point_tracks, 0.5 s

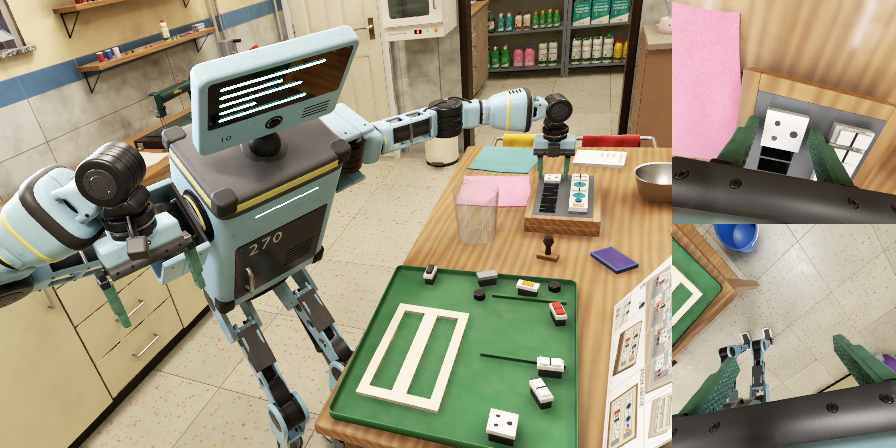R -264 113 762, 16 86 48, -77 41 -49, 110. L 652 -146 1505, 16 86 48, 91 7 -42, 58. Base. Camera 757, -16 -86 -48
0: (134.3, 229.9, 0.705)
1: (200.3, 277.7, 0.794)
2: (120.0, 319.0, 0.731)
10: (554.0, 136.6, 1.447)
11: (566.0, 174.7, 1.489)
12: (537.9, 173.9, 1.521)
base: (0.000, 0.000, 0.000)

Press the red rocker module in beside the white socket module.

0: (134.3, 229.9, 0.705)
1: (200.4, 277.7, 0.794)
2: (120.0, 319.0, 0.731)
10: (555.4, 127.5, 1.399)
11: (567.6, 167.6, 1.438)
12: (538.8, 166.0, 1.476)
